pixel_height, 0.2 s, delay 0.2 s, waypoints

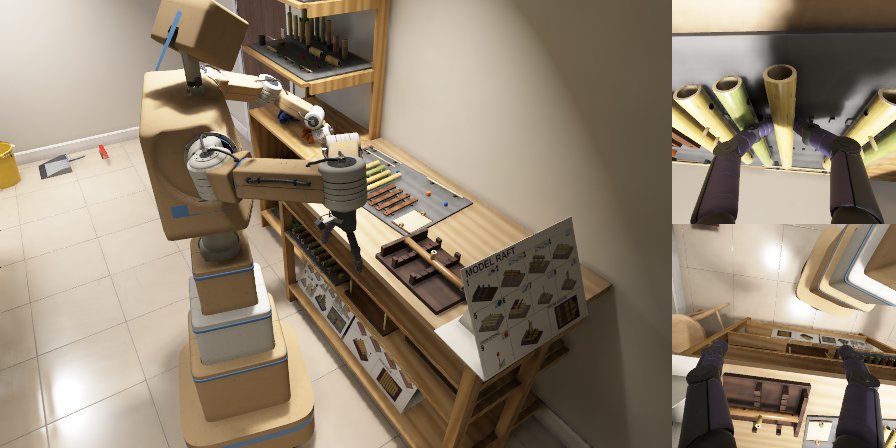R 19 806 939, -2 100 -5, -61 3 79, 126, tips 0 -74 146, 0 74 147. L 55 983 1650, 43 88 22, -61 10 79, 17, tips 0 17 145, 0 -17 146. Base. Camera 1010, 0 60 80, 100 -1 0

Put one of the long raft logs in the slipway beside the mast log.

R340252204t500500500i500500500 L347171036500500500485t500487495i500521491 B500500501
